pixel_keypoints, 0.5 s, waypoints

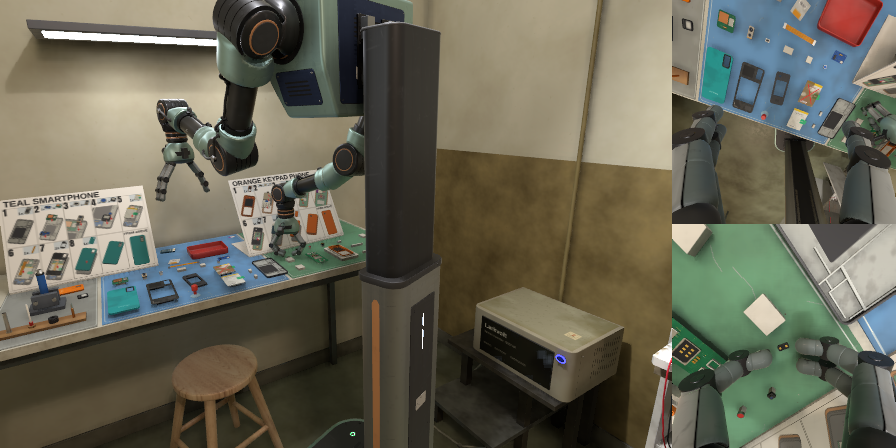R -172 116 1464, 3 96 27, -99 -1 13, 22, tips 0 -20 129, 12 19 130, -12 20 130. L -459 -98 1218, 3 96 27, 66 -22 72, 126, tips 0 75 145, 12 -74 147, -12 -74 147. Base. Camera 511, -3 -96 -27

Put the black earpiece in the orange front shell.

R450501501456548501447548500t500500500i500501500m500500501 L343391500 B500500500
